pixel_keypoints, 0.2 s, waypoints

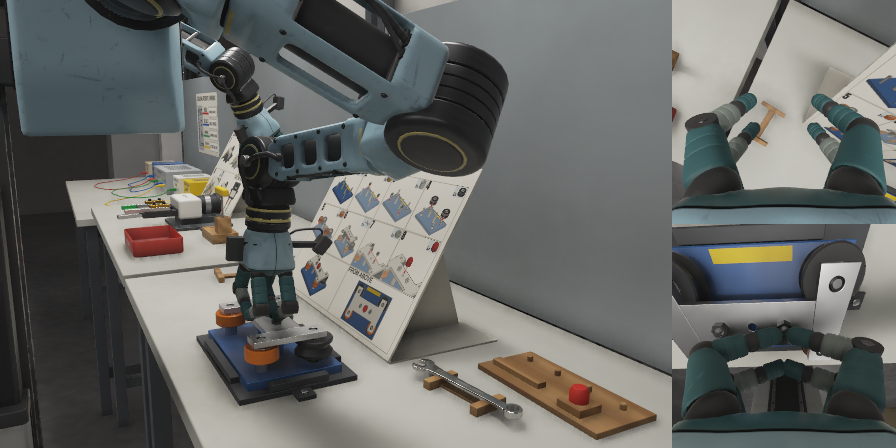R -100 138 809, -8 99 15, 41 17 -90, 3, tips 19 -9 109, 19 10 109, -19 5 107, -19 -6 107. L -126 -110 1229, 30 80 52, 77 12 -63, 56, tips 19 36 131, 19 -36 131, -19 -36 131, -19 36 131. Base. Camera 353, 0 -98 -19

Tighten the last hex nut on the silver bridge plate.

R432520507428643513424651516t500509493i500487490m500491493r500509493 L416341500451421500425417500t500500500i500500500m500500500r500500500 B500500500
